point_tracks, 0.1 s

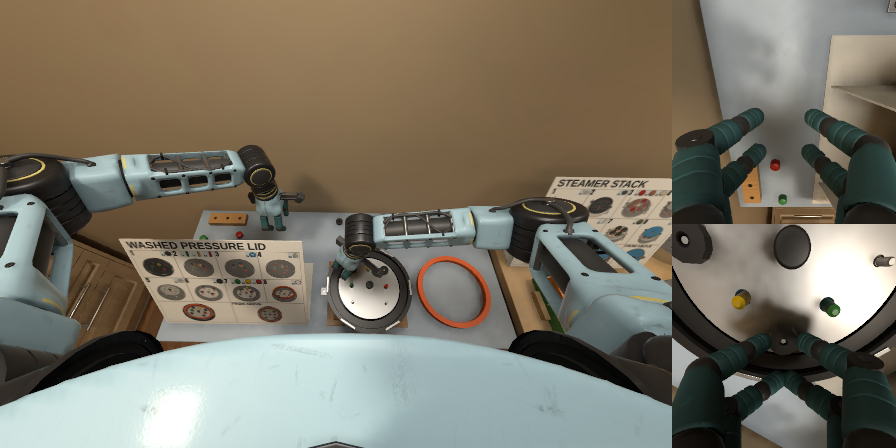R 36 120 666, -7 45 89, -66 65 -38, 19, tips 18 -18 130, 19 17 130, -19 5 126, -19 -6 126. L -171 -12 665, 0 49 87, -3 87 -49, 34, tips 18 25 131, 19 -25 131, -19 -25 131, -19 25 131. Base. Head 0 60. Camera 729, 0 -49 -87
0: (352.8, 249.4, 0.559)
1: (351.4, 258.7, 0.673)
2: (343.0, 268.1, 0.659)
3: (0.018, -0.018, 0.130)
4: (0.019, 0.017, 0.130)
5: (-0.019, 0.005, 0.126)
6: (-0.019, -0.006, 0.126)
10: (266.9, 194.4, 0.560)
11: (276.1, 226.9, 0.651)
12: (278.9, 211.1, 0.678)
13: (0.018, 0.025, 0.131)
14: (0.019, -0.025, 0.131)
15: (-0.019, -0.025, 0.131)
16: (-0.019, 0.025, 0.131)
base: (0.000, 0.000, 0.000)
head: (-0.001, 1.052)

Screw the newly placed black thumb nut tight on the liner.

0: (354.7, 248.8, 0.561)
1: (354.4, 260.9, 0.670)
2: (346.6, 262.4, 0.668)
3: (0.018, 0.003, 0.120)
4: (0.019, -0.014, 0.112)
5: (-0.019, -0.014, 0.114)
6: (-0.019, 0.013, 0.114)
10: (267.0, 194.5, 0.560)
11: (276.1, 226.9, 0.651)
12: (278.9, 211.2, 0.678)
13: (0.018, 0.026, 0.131)
15: (-0.019, -0.024, 0.131)
